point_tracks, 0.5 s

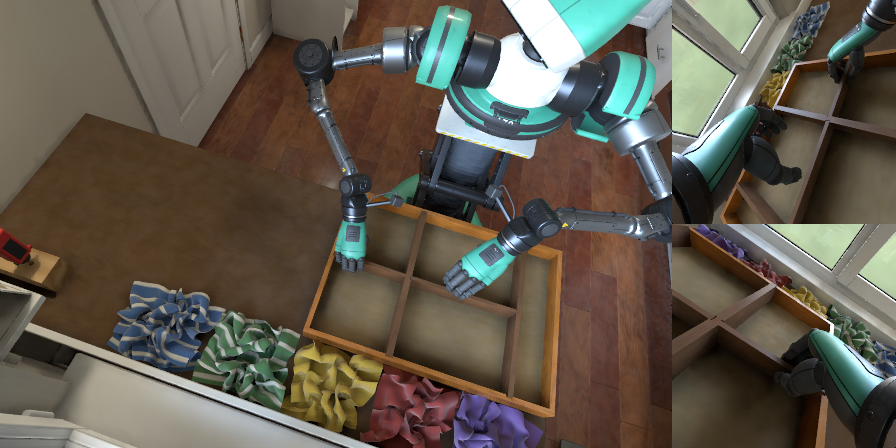R 65 104 1080, 11 57 81, -18 81 -55, 2, tips 15 38 124, 19 56 125, 2 54 125, -12 55 120, -27 53 109. L 291 116 941, -7 47 88, 84 -45 31, 66, tips 15 -6 125, 21 -87 126, 4 -88 126, -12 -88 122, -27 -90 109. Base. Camera 1764, 7 -47 -88
0: (356.4, 237.6, 0.983)
1: (360.0, 258.7, 1.086)
2: (358.8, 266.1, 1.074)
3: (0.015, 0.038, 0.124)
4: (0.019, 0.056, 0.125)
5: (0.002, 0.054, 0.125)
6: (-0.012, 0.055, 0.120)
7: (-0.027, 0.053, 0.109)
10: (481.6, 251.8, 0.835)
11: (474.9, 264.2, 0.954)
12: (447.2, 282.3, 0.927)
13: (0.015, -0.006, 0.125)
14: (0.021, -0.087, 0.126)
15: (0.004, -0.088, 0.126)
16: (-0.012, -0.088, 0.122)
17: (-0.027, -0.090, 0.109)
base: (0.000, 0.000, 0.000)

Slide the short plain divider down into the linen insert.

0: (356.3, 238.4, 0.986)
1: (359.9, 259.9, 1.089)
2: (358.8, 266.4, 1.078)
3: (0.015, 0.066, 0.111)
4: (0.020, 0.041, 0.119)
5: (0.006, 0.037, 0.115)
10: (481.7, 251.6, 0.835)
11: (475.0, 264.2, 0.954)
12: (447.4, 282.2, 0.927)
15: (0.004, -0.087, 0.126)
16: (-0.012, -0.088, 0.121)
